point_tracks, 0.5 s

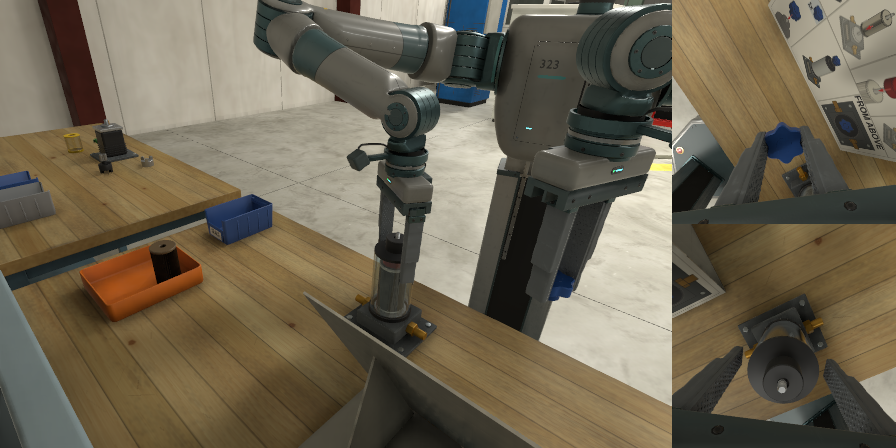R 107 62 710, -2 89 46, -22 -45 86, 102. L 262 72 473, -2 89 46, -90 18 -40, 40. Base. Camera 536, 2 -89 -46
0: (400.4, 196.4, 0.655)
1: (406.9, 276.3, 0.657)
2: (383.0, 240.7, 0.762)
10: (583.3, 190.3, 0.418)
11: (535.0, 288.8, 0.461)
12: (568.9, 276.6, 0.485)
base: (0.000, 0.000, 0.000)

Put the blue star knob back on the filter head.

0: (400.6, 168.8, 0.634)
1: (407.4, 251.5, 0.637)
2: (382.7, 218.3, 0.742)
10: (569.6, 187.2, 0.429)
11: (526.9, 282.9, 0.473)
12: (554.6, 272.7, 0.494)
